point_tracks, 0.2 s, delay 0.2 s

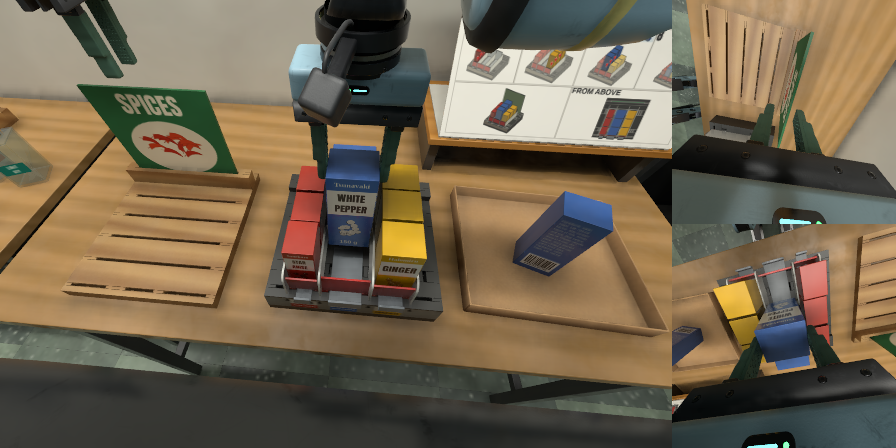R 20 -65 330, 0 58 81, -100 -7 5, 59. L -295 -220 386, 0 58 82, 8 -81 58, 28. Base. Camera 1274, 0 -58 -81
0: (359.0, 57.4, 0.232)
1: (386.7, 168.8, 0.328)
2: (318.4, 164.8, 0.332)
10: (42.3, -64.6, 0.288)
11: (125.6, 51.5, 0.400)
12: (107.0, 68.7, 0.372)
base: (0.000, 0.000, 0.000)

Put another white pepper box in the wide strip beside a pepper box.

0: (358.2, 70.0, 0.241)
1: (383.0, 174.9, 0.336)
2: (321.3, 171.3, 0.340)
10: (42.1, -64.6, 0.288)
11: (125.5, 51.5, 0.399)
12: (106.9, 68.7, 0.372)
